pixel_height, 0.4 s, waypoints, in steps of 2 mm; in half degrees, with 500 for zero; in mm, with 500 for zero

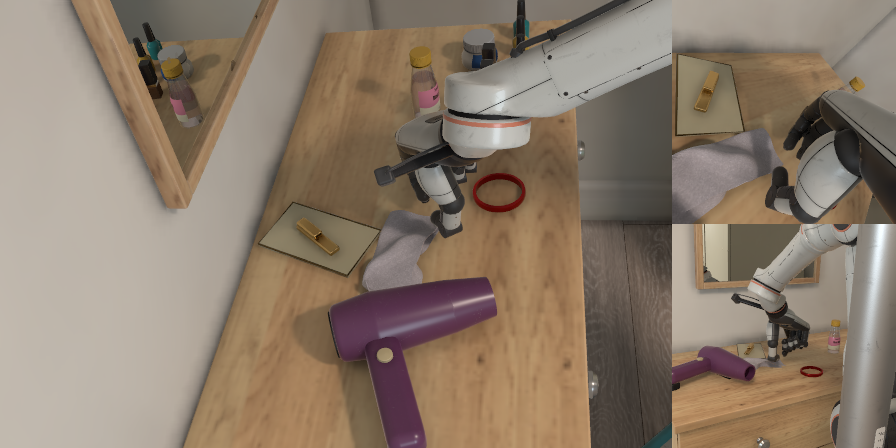R 4 737 745, -1 100 1, -31 -1 95, 15, tips 25 41 155, 24 93 157, 9 61 106, -14 57 94, -30 56 85. Camera 1664, -12 70 71, 98 17 0

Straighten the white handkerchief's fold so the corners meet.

R437214461499532499499t500500500i500500500m500500500r500500500l500500500
